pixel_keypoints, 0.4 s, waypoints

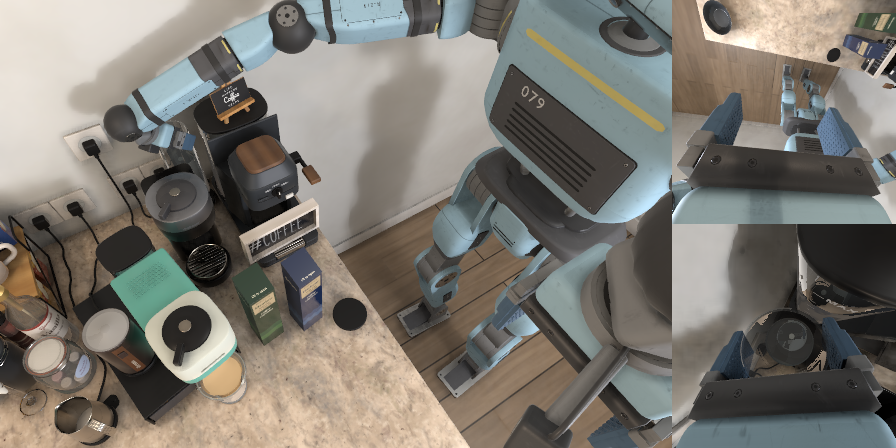R -400 -216 1096, 24 -4 97, 91 34 -21, 86. L 177 110 347, -2 55 84, -52 -72 46, 94. Camera 1076, 2 -55 -84

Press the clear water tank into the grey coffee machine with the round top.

R309366517325368513356385516 L825618498676621498787811499
